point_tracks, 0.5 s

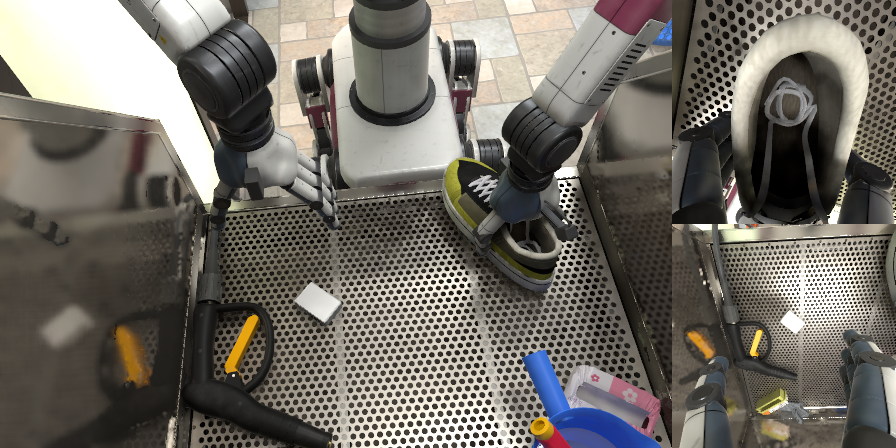R -79 -14 746, 11 58 81, 99 -13 -4, 126, tips 0 -75 145, 23 74 147, 0 74 147, -23 74 147. L 276 15 905, 11 54 84, -90 41 -15, 79, tips 0 53 145, 23 -41 147, 0 -44 147, -23 -47 147. Camera 986, -10 -53 -84
0: (252.8, 148.5, 0.648)
1: (217.8, 219.1, 0.749)
2: (329.9, 204.7, 0.742)
3: (0.000, -0.075, 0.145)
4: (0.023, 0.074, 0.147)
5: (0.000, 0.074, 0.147)
6: (-0.023, 0.074, 0.147)
10: (524.5, 187.3, 0.805)
11: (484.4, 245.8, 0.898)
12: (538.3, 219.5, 0.913)
13: (0.000, 0.053, 0.145)
14: (0.023, -0.041, 0.147)
15: (0.000, -0.044, 0.147)
16: (-0.023, -0.047, 0.147)

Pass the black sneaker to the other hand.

0: (350.8, 106.5, 0.690)
1: (307.8, 190.4, 0.777)
2: (414.7, 169.2, 0.777)
10: (494.4, 190.6, 0.748)
11: (457.5, 247.6, 0.845)
12: (509.8, 228.7, 0.853)
13: (0.000, 0.020, 0.141)
14: (0.023, -0.023, 0.145)
15: (0.000, -0.024, 0.145)
16: (-0.023, -0.028, 0.146)
